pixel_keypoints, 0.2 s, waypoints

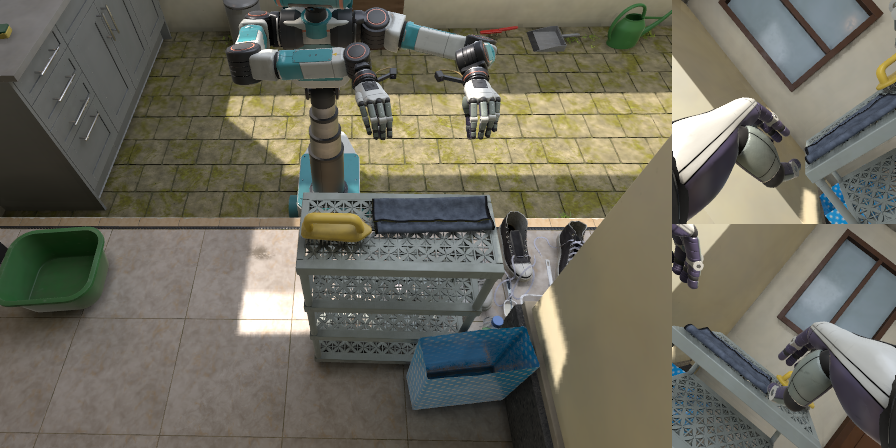R 119 -222 1112, 17 97 19, 13 17 -98, 38, tips 15 21 122, 21 74 123, 4 74 123, -12 74 120, -27 76 107. L 335 -221 1104, 0 98 18, 4 -18 98, 38, tips 15 -21 122, 21 -74 123, 4 -74 123, -13 -74 119, -27 -76 107. Camera 1580, -3 -57 -82

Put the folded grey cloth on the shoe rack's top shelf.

R539286502543361505550360499t500499500i500499500m500499500l500499500 L638284502631360505637360499t500501500i500499500l500500500
